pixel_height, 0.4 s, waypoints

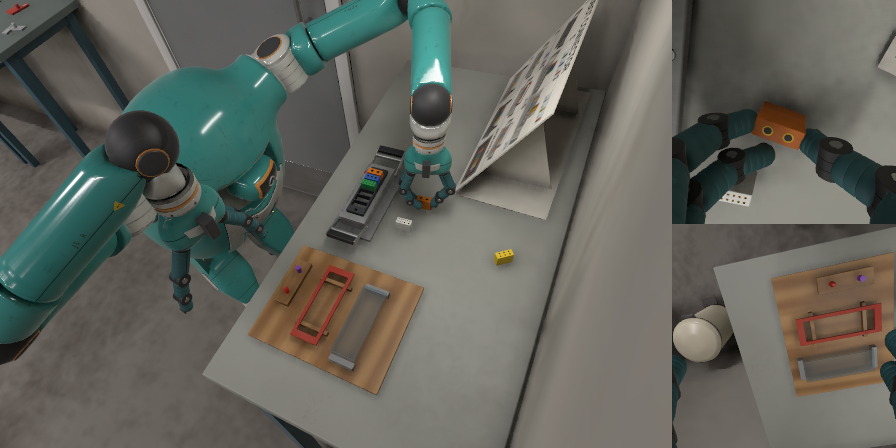R -251 533 356, 0 100 0, 59 0 81, 126, tips 0 -75 146, 12 74 147, -12 74 147. L 72 765 625, -5 99 -9, 98 3 -21, 19, tips 0 18 144, 12 -24 147, -12 -13 144. Base. Camera 793, -12 79 60, 99 15 0

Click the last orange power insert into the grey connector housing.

R221263260 L425198035500502500483t500486495i500519494m500505498 B500500500
